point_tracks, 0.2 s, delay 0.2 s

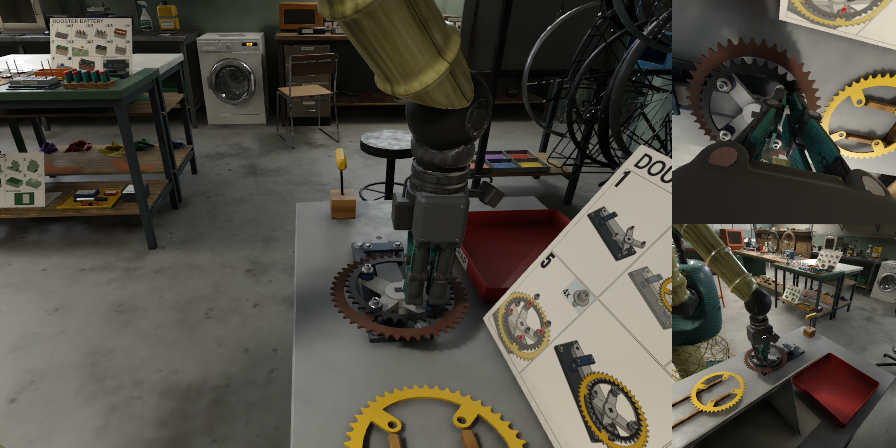R 116 83 564, 0 87 48, -1 48 -87, 8. Base. Camera 1312, 0 -87 -48
0: (434.7, 203.9, 0.505)
1: (422.3, 280.3, 0.576)
2: (425.9, 293.5, 0.551)
base: (0.000, 0.000, 0.000)

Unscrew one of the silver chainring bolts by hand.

0: (436.0, 201.7, 0.512)
1: (431.4, 275.7, 0.586)
2: (418.8, 292.4, 0.554)
